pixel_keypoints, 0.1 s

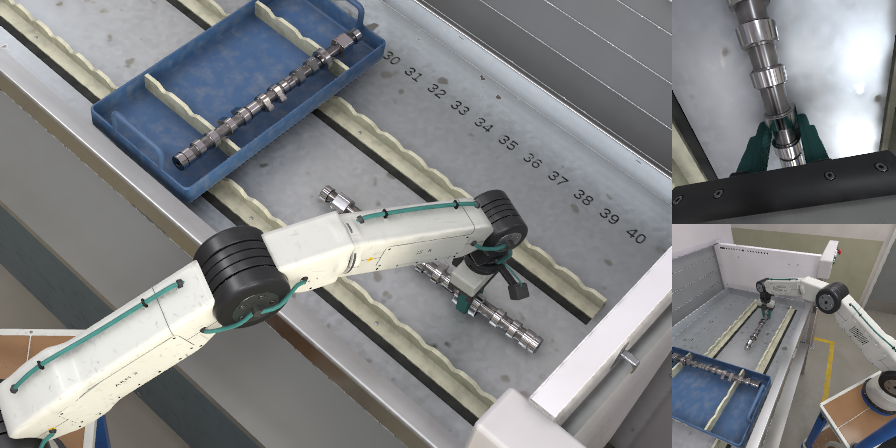R 230 127 1922, -8 58 81, -63 60 -49, 33. Camera 1632, 9 -58 -81

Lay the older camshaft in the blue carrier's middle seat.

R645550500643591502621626498
